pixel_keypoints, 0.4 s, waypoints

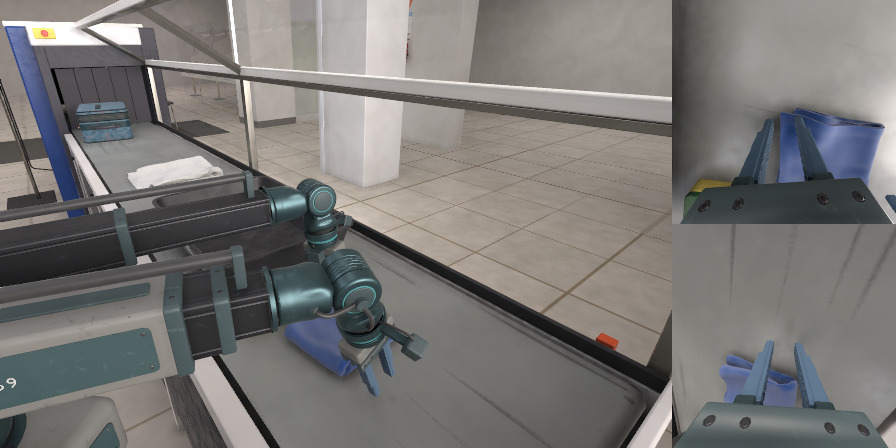R 74 252 618, 24 75 61, -65 59 -48, 30. L -8 160 845, 14 89 43, 84 12 -53, 30. Camera 529, -1 -91 -42

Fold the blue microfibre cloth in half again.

R530666500 L490535503507610498485601502
